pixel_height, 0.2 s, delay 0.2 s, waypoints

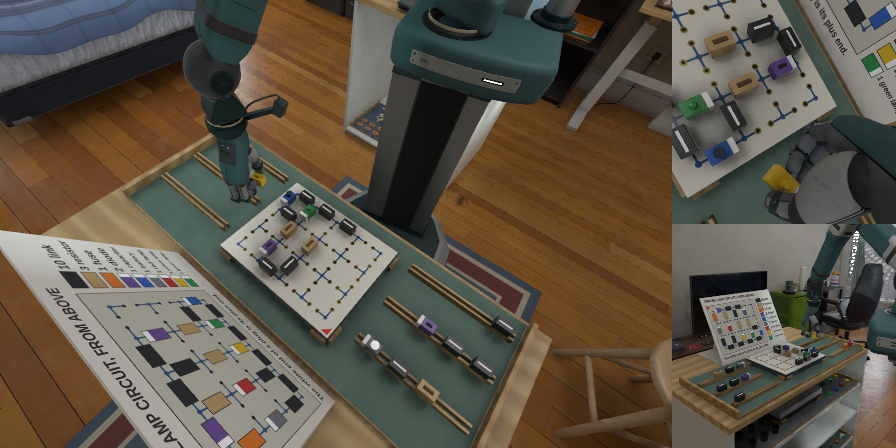R -133 493 457, 22 80 56, -29 60 -74, 11, tips 16 47 122, 23 71 100, 5 74 105. Base. Camera 599, 4 83 56, 100 -5 0

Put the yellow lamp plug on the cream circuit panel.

R263175108500484500489t501509496i500498499m500499500 B500500500
